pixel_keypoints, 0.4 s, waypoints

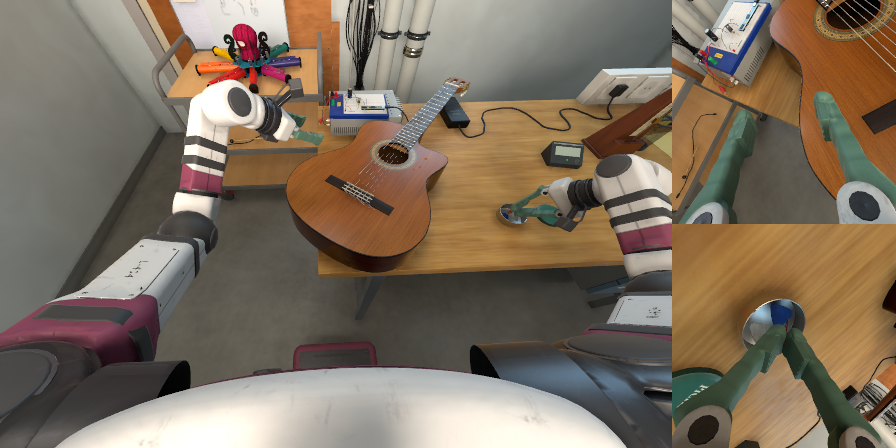R 503 -41 615, -32 18 93, -60 -80 -5, 0. L -71 -236 561, 54 -14 83, 62 73 -28, 60. Camera 539, 0 -54 -84

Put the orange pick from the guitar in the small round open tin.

R733462520681486517675474516 L433340501480373498462344500
